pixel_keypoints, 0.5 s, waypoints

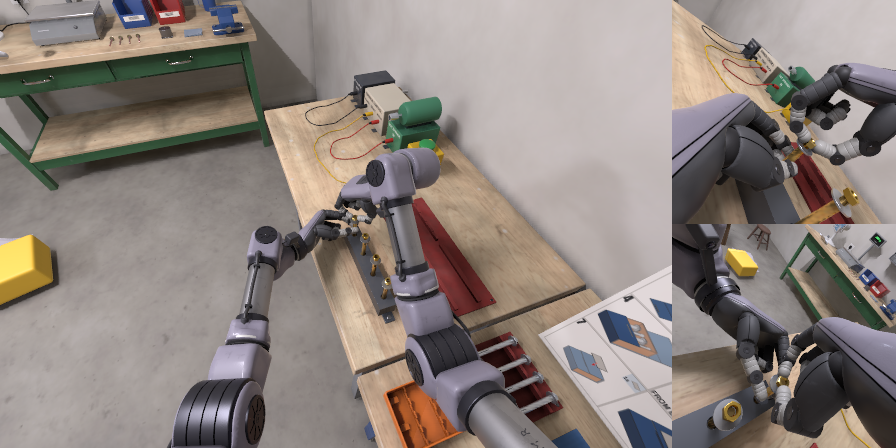R 45 -13 723, 0 62 78, -83 -44 34, 2, tips 15 33 108, 22 55 109, 5 44 68, -11 40 60, -27 38 54. L 43 7 742, 99 8 14, 2 78 -62, 3, tips 15 -38 124, 21 -56 125, 5 -56 124, -12 -43 55, -28 -40 51. Base. Head -16 52. Camera 1457, 0 -62 -78

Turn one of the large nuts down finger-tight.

R522438498519495498519488500t502508497i500494497m500500496r500501497l500502497 L468498500516507504516499497t506467483i499517492m500519489r500500500l500500500 B500500500
